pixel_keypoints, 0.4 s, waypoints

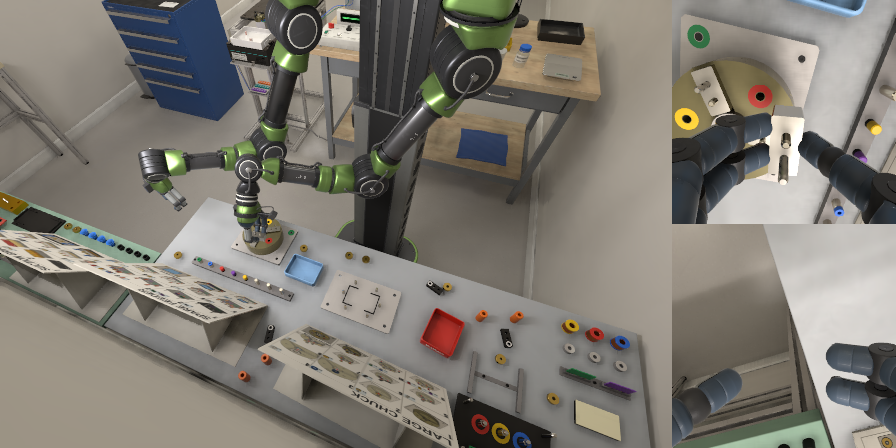R -575 -74 1136, 5 58 81, 82 45 -36, 50, tips 0 -34 131, 12 33 132, -12 33 132. L -247 32 1014, 4 58 81, -26 79 -55, 14, tips 0 17 145, 12 -14 146, -12 -14 147. Base. Camera 1808, -4 -58 -81

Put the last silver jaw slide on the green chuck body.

R322433500331460502346475498t500500500i500500500m500501500 L406452549414490550418485539t500487495i500513495m500512495 B500500500
